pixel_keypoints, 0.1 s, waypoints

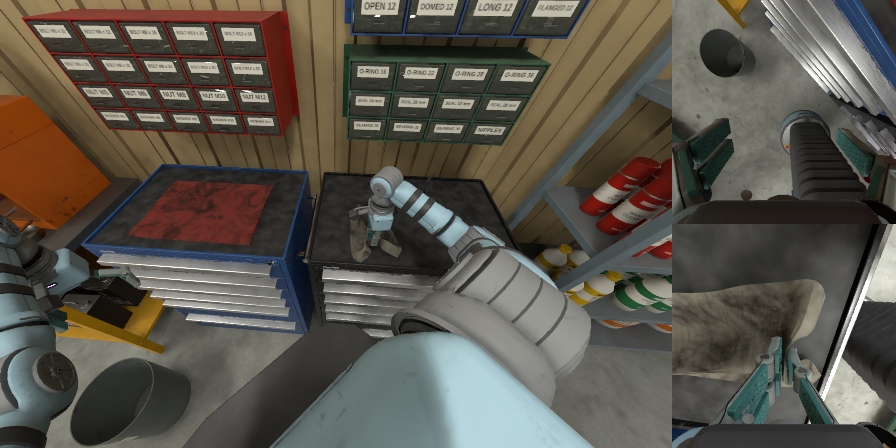R 120 49 710, 0 64 77, 9 76 -64, 5. L -506 170 487, 0 65 76, 76 -49 42, 120. Camera 609, 0 -65 -76

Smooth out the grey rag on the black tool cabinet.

R541489505536524499536529508 L215576501
